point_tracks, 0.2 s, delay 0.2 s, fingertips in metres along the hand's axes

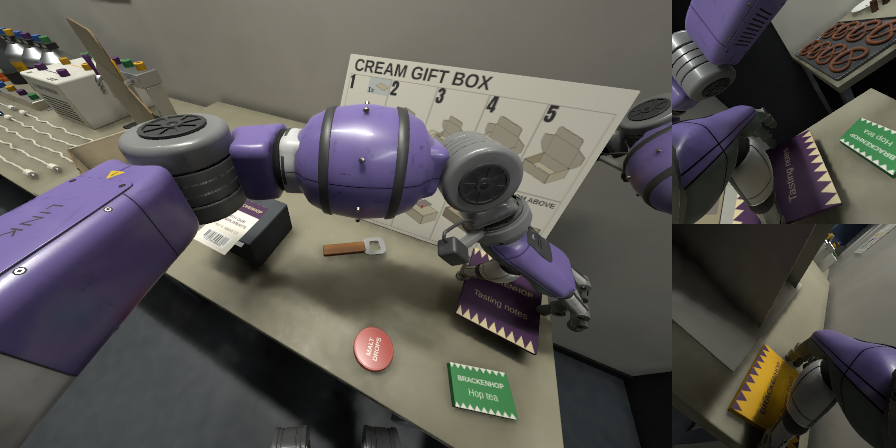R 436 -94 560, 7 47 88, -92 -32 24, 96, tips 15 -15 122, 21 108 123, 4 109 124, -12 109 120. L 245 114 327, 10 68 73, -90 -25 36, 96, tips -7 10 118, 21 -124 112, 4 -98 125, -12 -125 109. Base. Head 0 50. Camera 379, 0 -64 -76
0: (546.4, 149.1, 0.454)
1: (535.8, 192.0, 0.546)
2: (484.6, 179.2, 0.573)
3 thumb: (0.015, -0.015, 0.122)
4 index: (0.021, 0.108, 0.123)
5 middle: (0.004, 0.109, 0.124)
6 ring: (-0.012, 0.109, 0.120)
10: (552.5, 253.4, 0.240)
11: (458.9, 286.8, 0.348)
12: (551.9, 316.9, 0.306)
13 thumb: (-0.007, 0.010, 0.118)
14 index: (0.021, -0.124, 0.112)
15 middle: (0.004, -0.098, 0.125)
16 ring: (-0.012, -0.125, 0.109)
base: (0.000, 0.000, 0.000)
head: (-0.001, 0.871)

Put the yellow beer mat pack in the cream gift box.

0: (546.4, 149.1, 0.454)
1: (530.9, 190.8, 0.549)
2: (489.0, 180.3, 0.571)
3 thumb: (0.015, -0.002, 0.124)
4 index: (0.021, 0.096, 0.125)
5 middle: (0.004, 0.097, 0.125)
6 ring: (-0.012, 0.096, 0.121)
10: (552.7, 253.3, 0.240)
11: (460.6, 287.3, 0.347)
12: (550.0, 316.2, 0.307)
13 thumb: (-0.006, -0.002, 0.121)
15 middle: (0.005, -0.085, 0.125)
head: (0.001, 0.870)
